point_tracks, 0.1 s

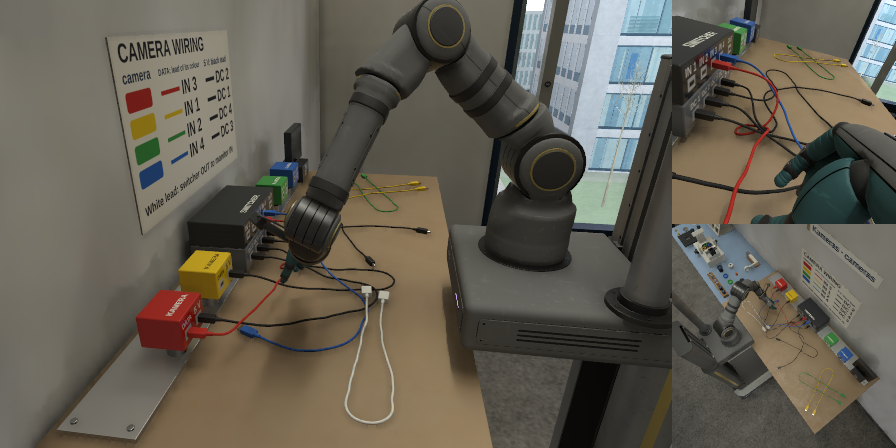R -79 85 813, -45 70 55, 45 -36 82, 17, tips 13 19 104, 13 60 106, 5 37 62. Base. Camera 495, 1 -91 -41
0: (319.8, 224.0, 0.746)
1: (284.8, 275.9, 0.798)
2: (295.8, 266.6, 0.828)
3: (0.013, 0.019, 0.104)
4: (0.013, 0.060, 0.106)
5: (0.005, 0.037, 0.062)
base: (0.000, 0.000, 0.000)

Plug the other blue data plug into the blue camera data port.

0: (313.2, 256.2, 0.729)
1: (278.5, 305.7, 0.784)
2: (291.2, 295.4, 0.813)
